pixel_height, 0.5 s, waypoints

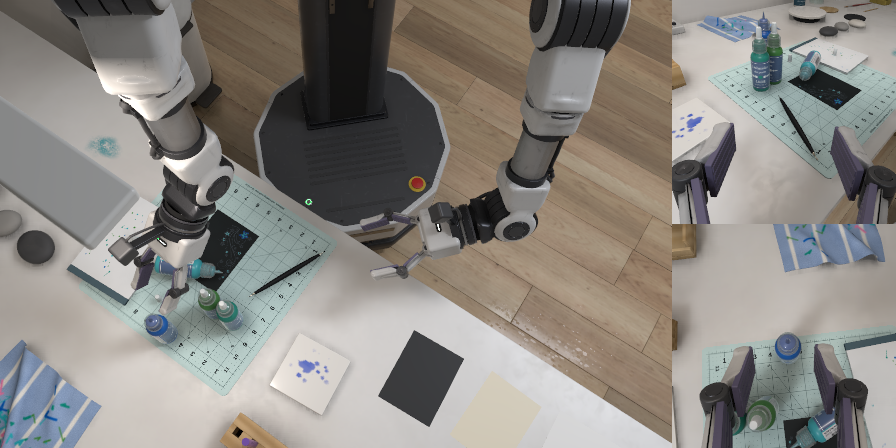R -261 851 239, -41 77 -50, -77 0 64, 46. L 57 905 323, -95 26 -17, -18 0 98, 72. Camera 1030, 0 93 37, 100 0 0

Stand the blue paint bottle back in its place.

R163272203500501500500 L371248125500500500500
